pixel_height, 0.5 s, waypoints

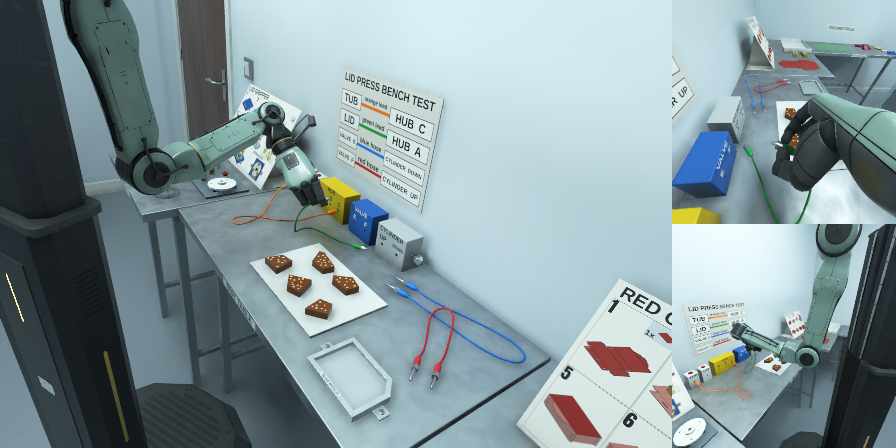R 6 510 1023, 50 86 10, 20 0 -98, 1, tips 23 41 129, 25 67 131, 8 54 76, -14 52 67. Base. Camera 641, 4 49 87, 100 -8 0

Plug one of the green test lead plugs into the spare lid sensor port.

R296176184502457498499t501509496i501491495m500500500r500499501 B500500500
